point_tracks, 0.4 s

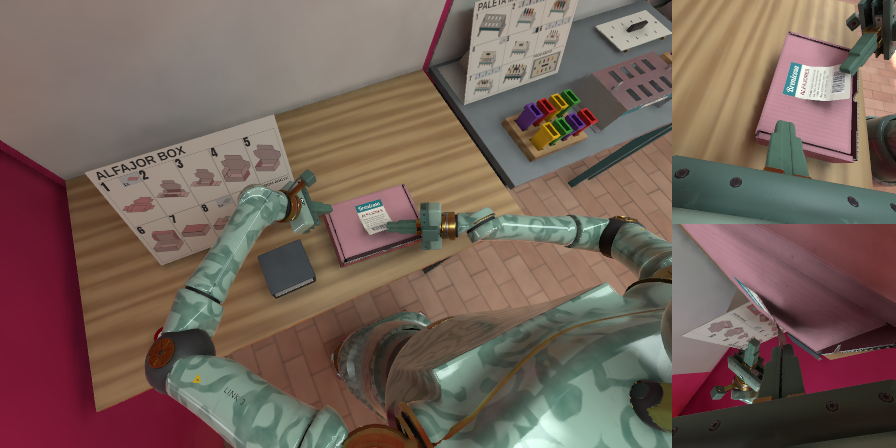R 144 8 776, -94 2 33, 19 86 47, 0. L -24 -37 755, 62 0 79, 38 88 -30, 0. Base. Camera 1636, 3 -36 -93
0: (440.2, 225.2, 0.735)
1: (390.5, 222.6, 0.771)
2: (391.2, 229.4, 0.780)
10: (290.3, 205.9, 0.660)
11: (326.9, 211.7, 0.752)
12: (324.0, 204.8, 0.758)
base: (0.000, 0.000, 0.000)

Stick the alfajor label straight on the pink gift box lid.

0: (440.2, 225.1, 0.735)
1: (390.5, 222.5, 0.771)
2: (391.2, 229.2, 0.780)
10: (302.8, 204.0, 0.673)
11: (337.3, 210.0, 0.764)
12: (334.3, 203.2, 0.771)
